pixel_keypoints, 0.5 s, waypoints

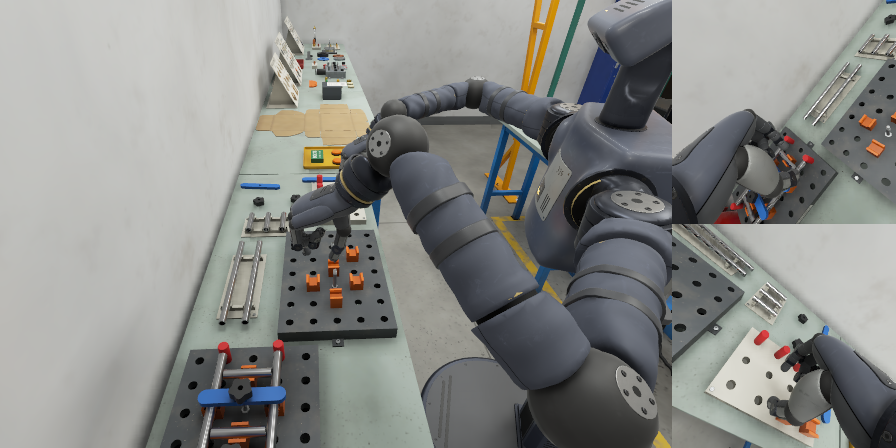R 54 -137 1126, -1 82 57, -100 2 -6, 24, tips 15 20 124, 15 74 125, 7 44 74, -10 40 66, -21 39 59. L -26 42 586, -1 82 57, 95 18 -24, 17, tips 15 -25 125, 15 -69 125, 7 -43 75, -10 -40 66, -22 -39 60. Base. Camera 1504, 1 -82 -57

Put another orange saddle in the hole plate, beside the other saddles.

R519380576525432572509432572t500500500m500500500r500500500l500500500 L482439500492542501473535499t500500500i500500500m500500500r500500501l500500500
